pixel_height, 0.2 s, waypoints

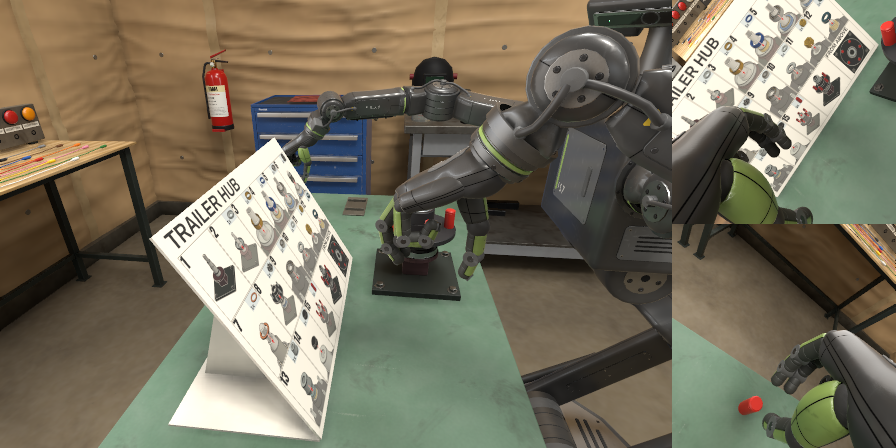R -120 341 1028, 1 100 1, -99 1 16, 27, tips 15 26 125, 24 67 126, 6 68 126, -10 40 66, -22 39 59. L 104 221 370, 0 100 0, 83 0 -55, 60, tips 15 -9 124, 24 -84 125, 6 -84 125, -10 -41 66, -22 -39 60. Base. Camera 423, -1 43 90, 100 2 0

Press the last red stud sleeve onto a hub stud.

R295182070499500500501t500500500i500500500m500500499r500500500l500500500 L431258202500500500499t500500500i500500500m500501500r500500500l500500500 B500500500
